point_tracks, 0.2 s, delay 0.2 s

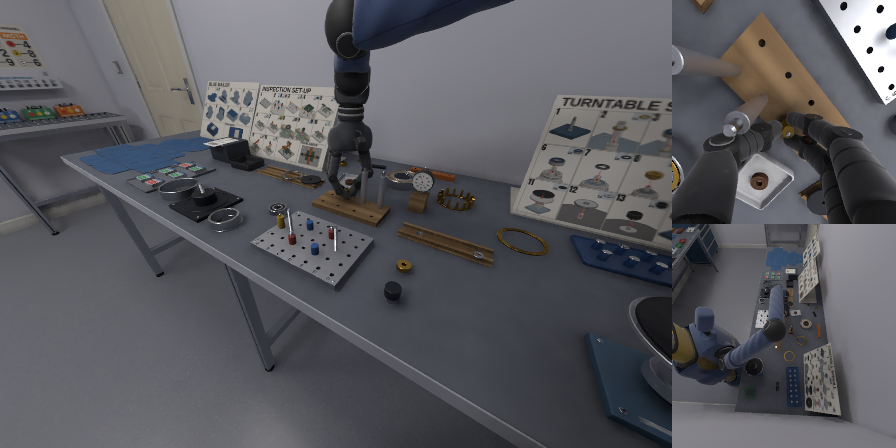R 35 -97 623, 0 83 56, -98 12 -17, 2, tips 0 -13 176, 15 12 178, -15 10 178. Base. Head -3 34. Camera 314, 0 -83 -56
0: (348.9, 143.9, 0.556)
1: (351.3, 187.9, 0.625)
2: (343.6, 188.6, 0.621)
3: (0.000, -0.013, 0.176)
4: (0.015, 0.012, 0.178)
5: (-0.015, 0.010, 0.178)
base: (0.000, 0.000, 0.000)
head: (-0.053, 0.594)

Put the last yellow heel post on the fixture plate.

0: (349.2, 132.5, 0.541)
1: (351.3, 178.9, 0.609)
2: (344.0, 179.5, 0.606)
3: (0.000, -0.009, 0.175)
4: (0.015, 0.008, 0.176)
5: (-0.015, 0.007, 0.177)
